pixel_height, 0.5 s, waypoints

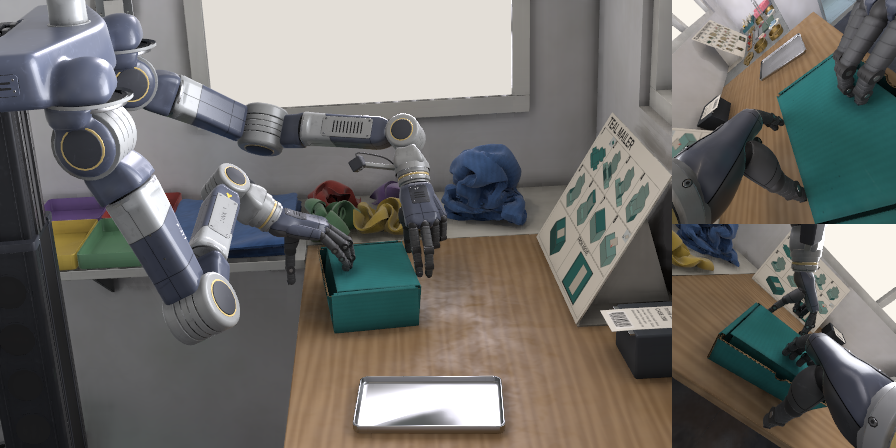R -71 732 1765, 24 97 3, 97 -24 10, 93, tips 11 -13 122, 21 94 125, 4 95 125, -13 89 121, -28 93 108. L 104 737 1797, 0 100 0, -17 0 99, 96, tips 15 12 123, 24 -106 124, 7 -106 125, -10 -40 66, -21 -39 59. Base. Camera 810, -2 34 94, 100 6 0

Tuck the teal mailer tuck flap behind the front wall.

R321271069500500499499t500500500i500499500m500498500r500500500l500501500 L415258073500500500500t500500500i500501500m500500500r500500500l500500500 B500500500
